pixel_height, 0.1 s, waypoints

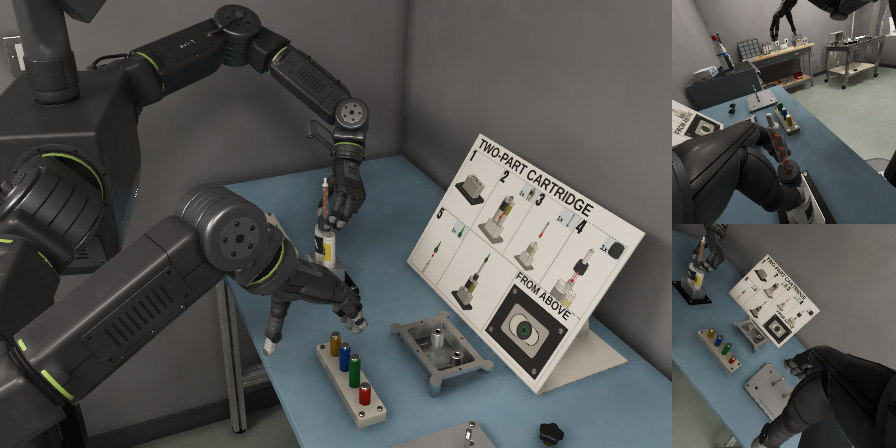R -32 488 600, 0 100 0, 85 0 53, 81, tips 13 -10 103, 18 89 104, 3 90 105, -11 90 102, -24 88 86. L -20 627 1104, -43 89 -17, -37 0 93, 40, tips 13 -13 104, 20 -65 105, 5 -65 105, -8 -33 55, -18 -33 50. Camera 772, 0 50 87, 100 0 0

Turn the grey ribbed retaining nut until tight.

R308331283500501500500t500500500 L325218145500479500501t500500500i500500500m500500500r500500500l500500500
